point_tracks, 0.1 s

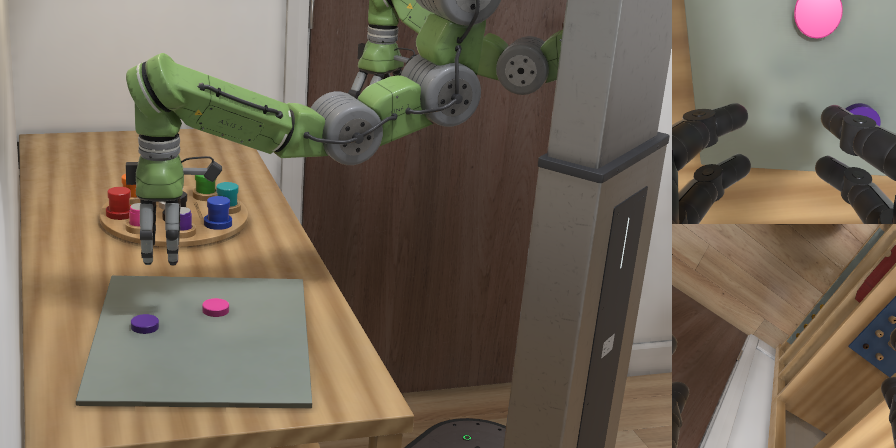R 83 -222 2256, -5 92 39, -60 28 -75, 126, tips 18 -74 147, 18 74 147, -18 74 147, -18 -74 147. L -264 35 1692, -4 92 40, 10 40 -91, 44, tips 19 30 147, 18 -30 147, -18 -30 147, -18 30 147. Base. Camera 802, 5 -92 -39
0: (380.3, 54.3, 2.210)
1: (396.6, 105.3, 2.311)
2: (355.1, 120.3, 2.201)
3: (0.018, -0.074, 0.147)
4: (0.018, 0.074, 0.147)
5: (-0.018, 0.074, 0.147)
6: (-0.018, -0.074, 0.147)
10: (158.9, 171.7, 1.644)
11: (159.3, 255.0, 1.662)
12: (161.2, 237.1, 1.721)
13: (0.019, 0.030, 0.147)
14: (0.018, -0.030, 0.147)
15: (-0.018, -0.030, 0.147)
16: (-0.018, 0.030, 0.147)
base: (0.000, 0.000, 0.000)

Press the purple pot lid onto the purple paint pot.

0: (380.4, 54.3, 2.210)
1: (396.7, 105.4, 2.311)
2: (355.1, 120.3, 2.201)
10: (148.6, 192.1, 1.601)
11: (149.4, 277.6, 1.618)
12: (150.2, 258.8, 1.677)
